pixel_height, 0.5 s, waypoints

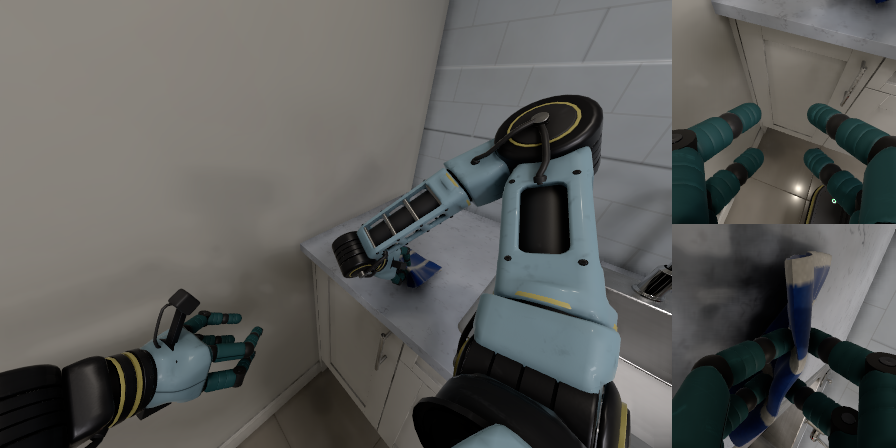R 168 403 434, 61 58 53, 26 -79 56, 1, tips 18 0 129, 19 17 130, -19 2 129, -19 -15 130. L -150 343 198, 39 62 68, 87 0 -49, 30, tips 19 23 131, 19 -23 131, -19 -23 131, -19 23 131. Camera 453, 0 55 84, 100 0 0

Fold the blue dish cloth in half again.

R405236130469500536499t500504498i500494498m500492496r500506498 L240337111500500500500i500500500m500499500r500500500
